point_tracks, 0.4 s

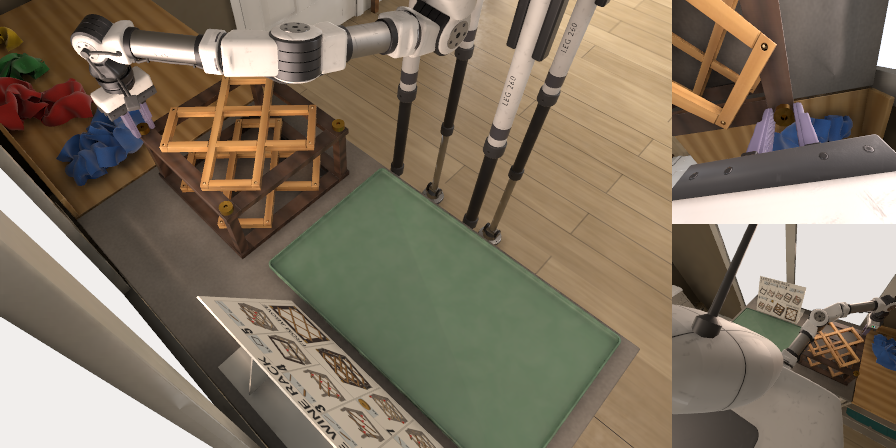R -424 -212 1062, 4 54 84, -68 63 -38, 26. Base. Camera 934, -4 -54 -84
0: (118.5, 82.9, 0.962)
1: (150.0, 120.2, 1.071)
2: (132.5, 132.0, 1.054)
base: (0.000, 0.000, 0.000)

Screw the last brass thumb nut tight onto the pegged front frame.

0: (118.6, 82.9, 0.962)
1: (145.9, 124.5, 1.064)
2: (136.8, 127.5, 1.060)
